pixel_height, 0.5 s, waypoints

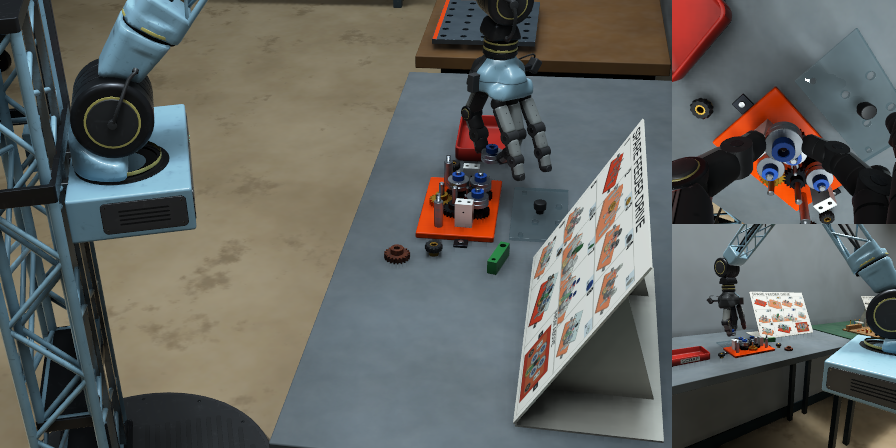R 244 852 1722, -5 100 -4, 57 0 -82, 32, tips 0 -29 175, 30 103 173, 0 26 177, -30 100 174. Camera 949, -2 50 86, 100 5 0

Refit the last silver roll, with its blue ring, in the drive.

R461157115500602501485t500516495i500492504m500475491r500499501
